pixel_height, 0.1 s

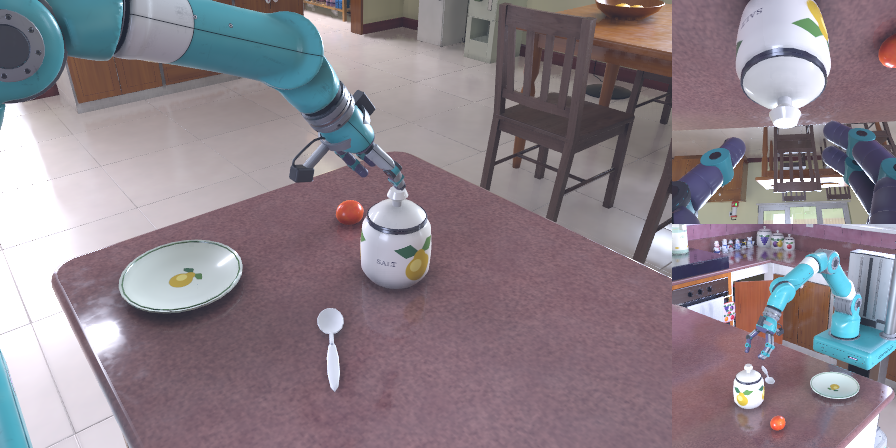R 53 335 677, 48 80 35, -59 0 81, 51, tips 0 -33 122, 10 32 123, -10 32 123. Camera 513, -1 52 85, 100 2 0

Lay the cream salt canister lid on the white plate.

R384177169497500503491t500510499i500493499m500493499
